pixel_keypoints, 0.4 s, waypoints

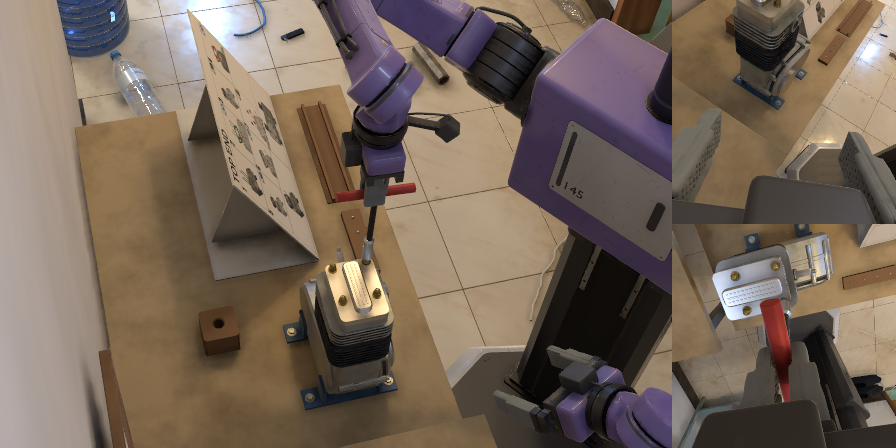R 50 -44 1443, -4 59 80, -21 -79 57, 13. L 257 205 1392, -56 -15 82, 75 -51 42, 94. Base. Camera 1592, 5 -59 -80

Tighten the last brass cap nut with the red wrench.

R544365499542461502532442497 L762771500 B500500500
